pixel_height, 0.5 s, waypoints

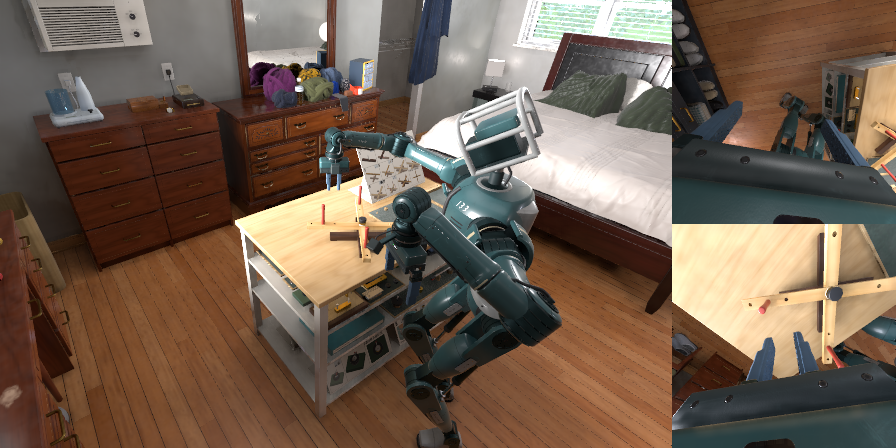R 9 707 1338, 0 100 0, 99 0 12, 27. L 164 591 657, 0 100 0, -28 0 96, 110. Base. Camera 978, 1 55 83, 100 -3 0

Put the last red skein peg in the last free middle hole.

done
